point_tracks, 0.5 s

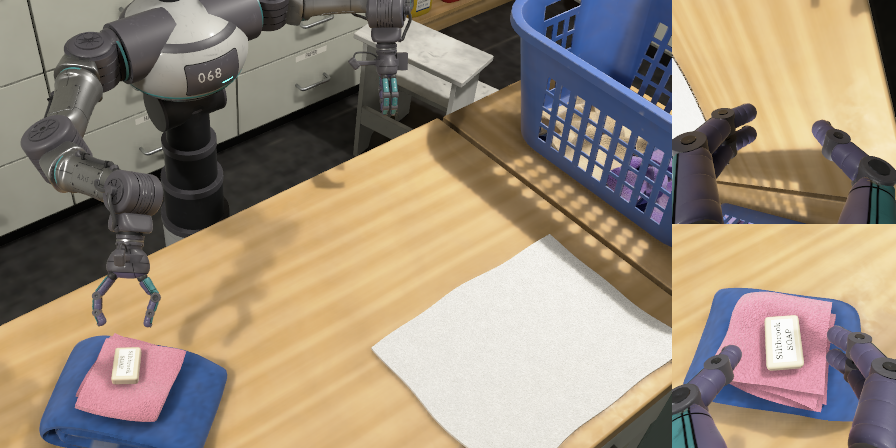R -288 129 1153, -5 100 -6, -99 -6 -12, 50, tips 0 -31 96, 8 30 97, -8 30 97. L 92 -211 1537, 2 96 28, -15 -28 95, 32, tips 0 22 96, 8 -21 97, -8 -21 97. Camera 1076, 5 -70 -71
0: (129.6, 230.2, 1.160)
1: (149.9, 319.2, 1.157)
2: (97.5, 316.9, 1.148)
3: (0.000, -0.031, 0.096)
4: (0.008, 0.030, 0.097)
5: (-0.008, 0.030, 0.097)
10: (385.4, 39.6, 1.503)
11: (382.6, 105.0, 1.562)
12: (388.4, 109.2, 1.512)
13: (0.000, 0.022, 0.096)
14: (0.008, -0.021, 0.097)
15: (-0.008, -0.021, 0.097)

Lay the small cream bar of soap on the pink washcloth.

0: (128.4, 187.8, 1.137)
1: (149.2, 278.5, 1.135)
2: (95.4, 275.8, 1.126)
3: (0.000, -0.032, 0.096)
5: (-0.008, 0.030, 0.096)
10: (385.4, 39.6, 1.503)
11: (382.6, 104.9, 1.563)
12: (388.5, 109.2, 1.512)
13: (0.000, 0.023, 0.096)
